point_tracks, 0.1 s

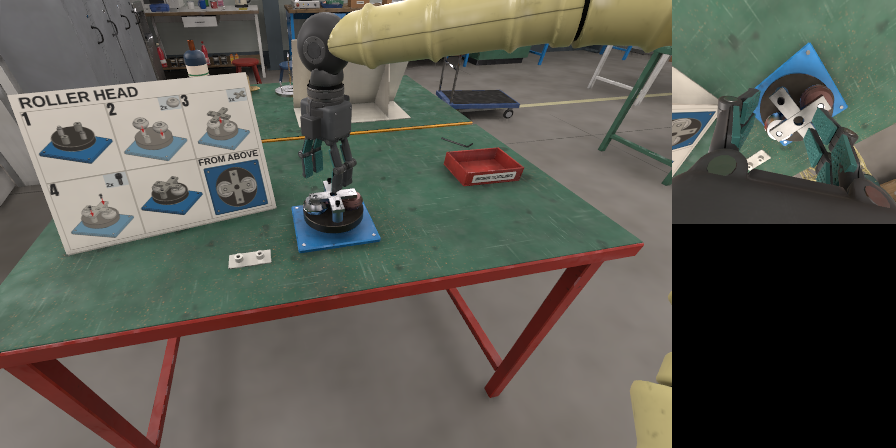R -18 -102 637, 0 77 63, 74 43 -52, 69. Camera 1264, 0 -77 -64
0: (325.1, 114.6, 0.561)
1: (310.7, 165.7, 0.661)
2: (342.4, 181.1, 0.614)

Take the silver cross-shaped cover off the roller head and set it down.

0: (329.6, 118.3, 0.549)
1: (319.0, 163.0, 0.671)
2: (343.7, 194.4, 0.579)
